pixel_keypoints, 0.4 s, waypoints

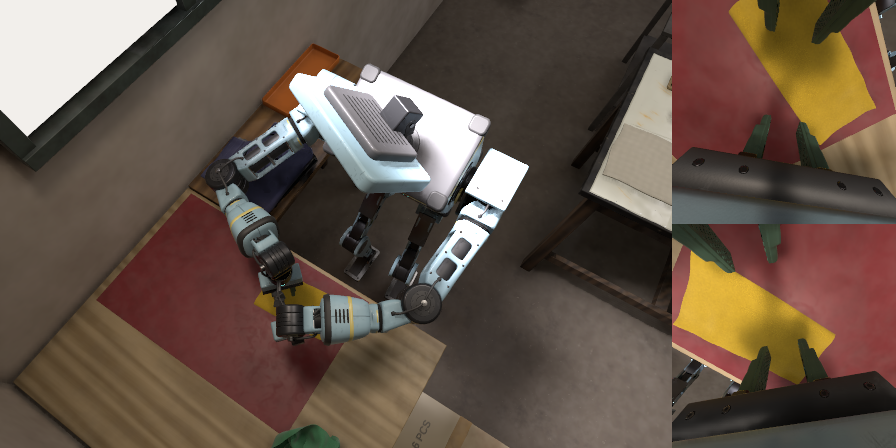R -149 200 1333, -1 54 84, -96 23 -15, 39. L -107 296 1286, 0 33 94, 97 -25 9, 36. Base. Camera 1364, 0 -44 -90

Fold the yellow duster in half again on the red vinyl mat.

R442584495458608493440613498 L448658495463662494443667497 B500500500
